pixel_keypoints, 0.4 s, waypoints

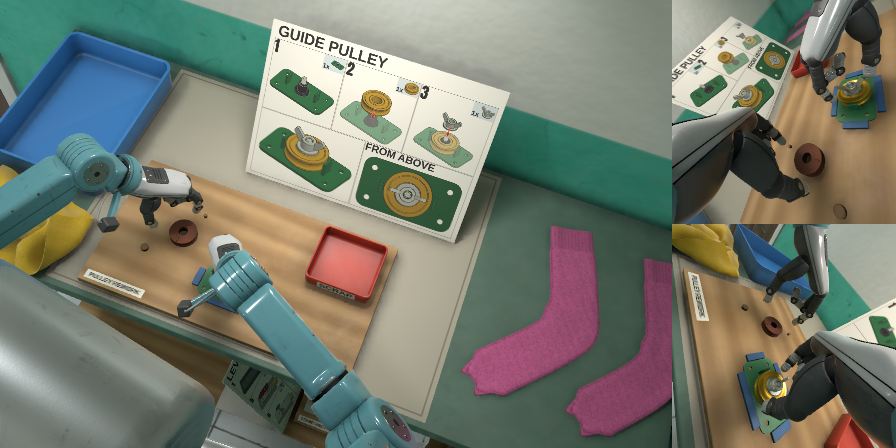R -184 93 1212, -6 50 86, -24 -84 48, 31, tips 14 15 125, 15 79 126, 7 43 74. L -281 -16 1250, -6 51 86, -91 33 -25, 41, tips 15 -9 125, 15 -85 126, 6 -44 74. Base. Camera 1155, 6 -50 -86

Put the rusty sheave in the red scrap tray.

R387530500396603498388557501t501494500i500506500m500500500 L335438495328503496361486496t500500500i500500500m500500500 B500500500
